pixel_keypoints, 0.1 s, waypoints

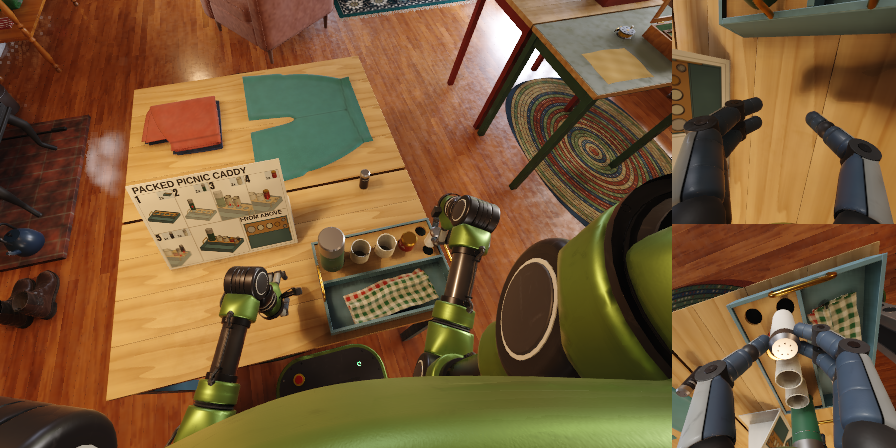R 290 23 888, -1 46 89, 3 89 -46, 25, tips 0 -23 145, 12 19 146, -12 21 147. L -153 190 899, 11 -3 99, 25 97 0, 48, tips 0 33 146, 12 -31 147, -12 -32 147. Base. Camera 1744, 0 -46 -89

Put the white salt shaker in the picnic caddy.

R612490527598512520600527528t500511497i500492497m500489496 L434612500450612500444578500t500500500i500500500m500500500 B500500500
